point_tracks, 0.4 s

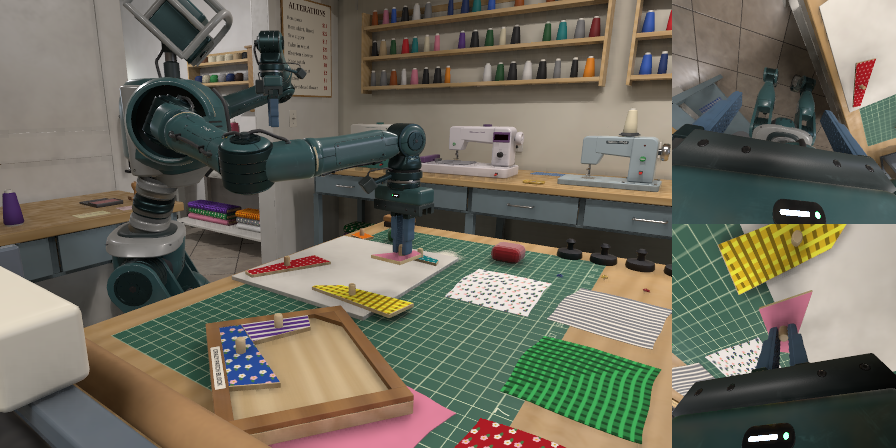R 131 46 917, 1 97 24, -69 -16 70, 13. L -174 -284 1297, 1 97 24, 19 23 -95, 110. Base. Camera 1201, -1 -97 -24
0: (402.7, 185.9, 0.889)
1: (408.0, 247.7, 0.906)
2: (394.8, 244.4, 0.929)
10: (270.8, 76.3, 1.268)
11: (274.0, 121.8, 1.235)
12: (271.2, 120.8, 1.359)
base: (0.000, 0.000, 0.000)

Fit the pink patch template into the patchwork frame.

0: (394.9, 183.8, 0.865)
1: (397.4, 246.8, 0.886)
2: (390.1, 244.5, 0.901)
10: (271.0, 76.4, 1.269)
11: (274.1, 121.8, 1.235)
12: (271.3, 120.8, 1.359)
